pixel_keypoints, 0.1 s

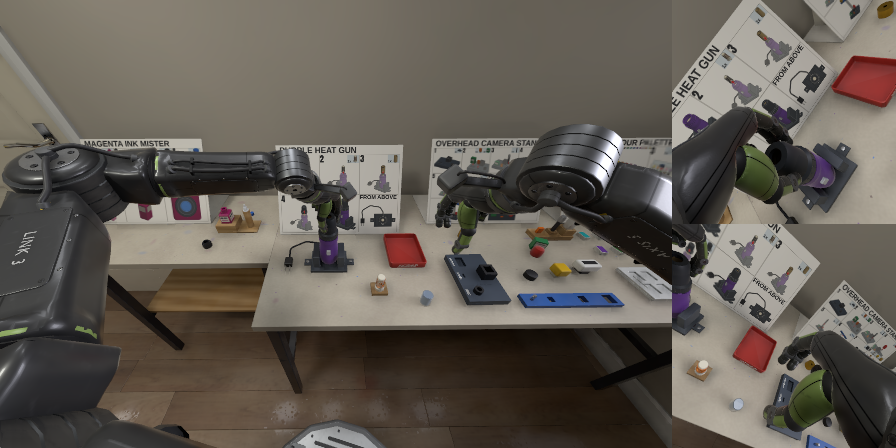R 224 19 438, 0 75 66, 2 -66 75, 56, tips 15 11 124, 23 82 125, 6 82 125, -10 40 66, -22 39 60. L -19 -3 593, 0 75 66, -42 60 -68, 35, tips 15 -22 124, 24 -71 125, 6 -73 125, -9 -40 59, -21 -40 53. Base. Camera 552, 0 -76 -66

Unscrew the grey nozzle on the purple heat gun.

R637433499621536494606494504t500500500i500500500m500500500r500500500l500500500 L491438500491505506491490493t503470490i498516496m500517494r500499498l500499499 B500500500
